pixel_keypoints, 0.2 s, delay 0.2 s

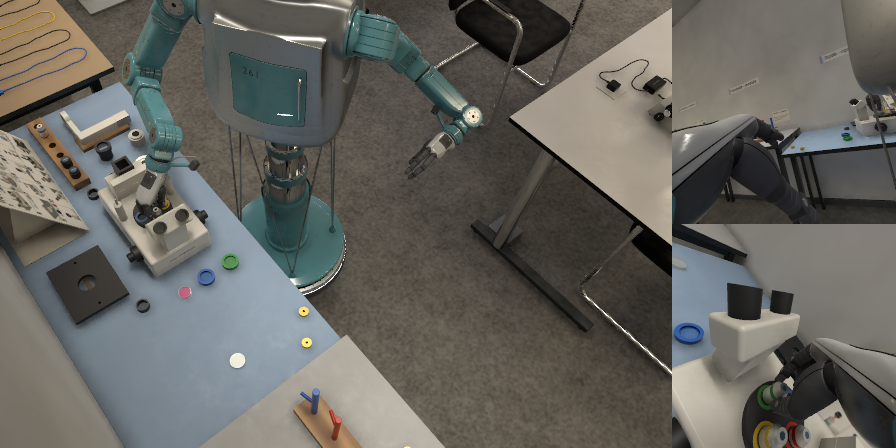R -486 -33 1590, -6 54 84, -55 68 -48, 8, tips 9 30 124, 20 62 125, 6 44 71. L 218 -166 1700, -72 58 38, 18 -37 91, 96, tips 15 12 123, 21 -106 124, 4 -106 125. Base. Camera 1471, 6 -54 -84

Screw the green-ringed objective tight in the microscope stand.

R312441500326473501316486499t506497499i495504499m500500499 B500500500
